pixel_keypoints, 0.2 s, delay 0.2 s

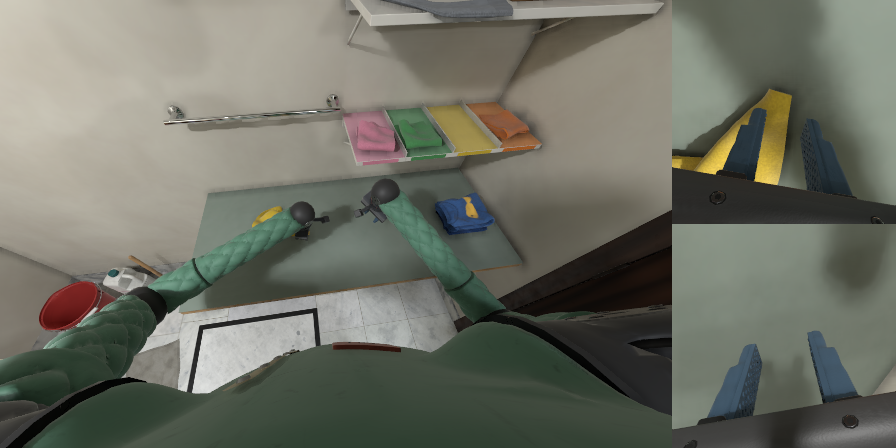R 141 -34 891, -5 30 95, -67 -72 19, 40. L -135 34 952, -10 32 94, -9 94 -33, 30. Base. Head -9 54. Camera 1603, 0 -58 -82

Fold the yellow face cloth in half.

R537469500536495499525478500 L461490471462515471466499474 B500500500 E500499
